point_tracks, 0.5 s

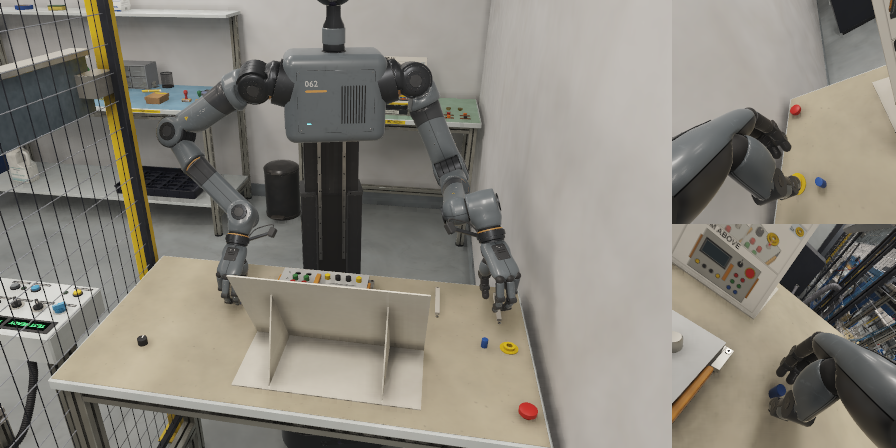R -268 194 1459, 0 89 46, -26 44 -86, 29, tips 17 24 124, 26 70 125, 6 70 125, -13 40 66. L 365 177 1245, 0 89 45, -34 -43 84, 35, tips 17 -21 123, 26 -72 125, 6 -72 125, -13 -40 66. Camera 863, 0 -89 -45
0: (233.0, 255.9, 1.404)
1: (240.7, 288.8, 1.480)
2: (233.0, 298.8, 1.438)
3: (0.017, 0.024, 0.124)
4: (0.026, 0.070, 0.125)
5: (0.006, 0.070, 0.125)
6: (-0.013, 0.040, 0.066)
10: (498.6, 254.3, 1.191)
11: (484.7, 292.4, 1.268)
12: (498.4, 305.2, 1.222)
13: (0.017, -0.021, 0.123)
14: (0.026, -0.072, 0.125)
15: (0.006, -0.072, 0.125)
16: (-0.013, -0.040, 0.066)

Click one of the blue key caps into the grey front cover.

0: (233.0, 256.0, 1.404)
1: (239.4, 290.4, 1.473)
2: (234.3, 297.2, 1.445)
3: (0.017, 0.031, 0.124)
4: (0.024, 0.059, 0.125)
5: (0.006, 0.061, 0.125)
10: (498.5, 254.2, 1.191)
11: (484.6, 292.3, 1.269)
12: (498.3, 305.2, 1.223)
14: (0.026, -0.072, 0.124)
